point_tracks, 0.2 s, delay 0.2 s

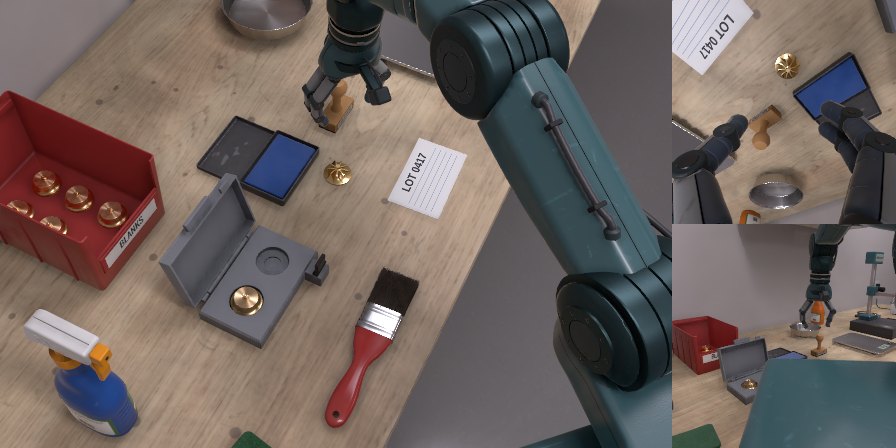R 12 -155 1001, -6 50 86, -89 36 -28, 57, tips 0 -37 122, 10 35 123, -10 35 123. Camera 891, 3 -56 -83
0: (351.9, 36.6, 0.898)
1: (370.7, 93.3, 1.012)
2: (317.4, 112.4, 0.991)
3: (0.000, -0.037, 0.122)
4: (0.010, 0.035, 0.123)
5: (-0.010, 0.035, 0.123)

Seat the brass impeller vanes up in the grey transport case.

0: (350.7, 58.3, 0.926)
1: (370.0, 110.8, 1.040)
2: (316.4, 130.3, 1.018)
3: (0.000, -0.038, 0.122)
4: (0.010, 0.037, 0.123)
5: (-0.010, 0.037, 0.123)
